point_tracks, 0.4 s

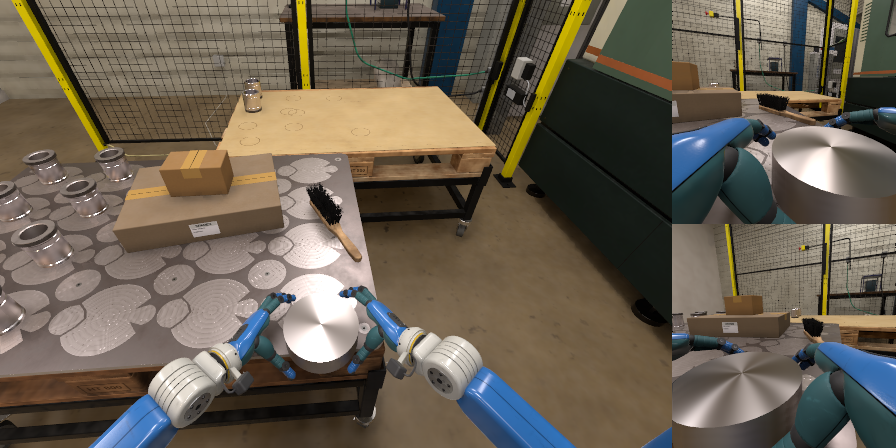R 20 220 629, -74 44 51, -9 -81 58, 96, tips 15 -28 114, 21 122 113, 4 124 113. L -87 227 623, 71 36 60, 8 81 -58, 96, tips 15 27 114, 21 -123 112, 4 -124 113. Base. Head -5 42. Camera 1183, 0 -74 -67
0: (393.1, 312.3, 0.568)
1: (347.7, 359.2, 0.596)
2: (341.8, 302.3, 0.663)
3: (0.015, -0.028, 0.114)
4: (0.021, 0.122, 0.113)
5: (0.004, 0.124, 0.113)
10: (239.8, 324.7, 0.550)
11: (292.7, 364.7, 0.589)
12: (292.7, 306.6, 0.656)
13: (0.015, 0.027, 0.114)
14: (0.021, -0.123, 0.112)
15: (0.004, -0.124, 0.113)
base: (0.000, 0.000, 0.000)
head: (-0.086, 0.732)

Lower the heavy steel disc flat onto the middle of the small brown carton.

0: (397.4, 321.5, 0.570)
1: (349.3, 364.2, 0.601)
2: (343.5, 305.7, 0.660)
3: (0.015, -0.026, 0.115)
4: (0.021, 0.117, 0.117)
5: (0.004, 0.119, 0.118)
10: (239.8, 334.7, 0.552)
11: (294.6, 369.7, 0.595)
12: (294.1, 310.1, 0.653)
13: (0.015, 0.027, 0.115)
14: (0.021, -0.118, 0.116)
15: (0.004, -0.120, 0.117)
